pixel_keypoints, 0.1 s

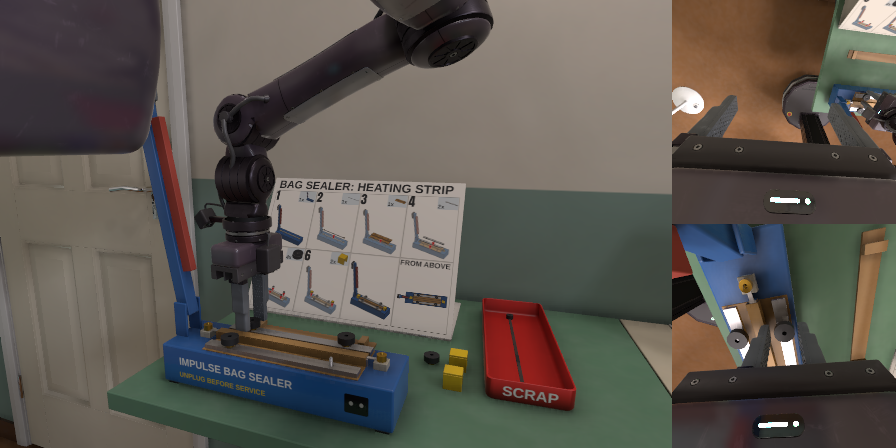R -126 140 637, 1 98 19, 44 -17 88, 32. L -389 -207 779, 0 98 18, 94 6 -33, 110. Base. Camera 341, 0 -98 -18

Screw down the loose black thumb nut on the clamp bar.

R411520500411648496418627504 L283227500317329500262332500 B500500500
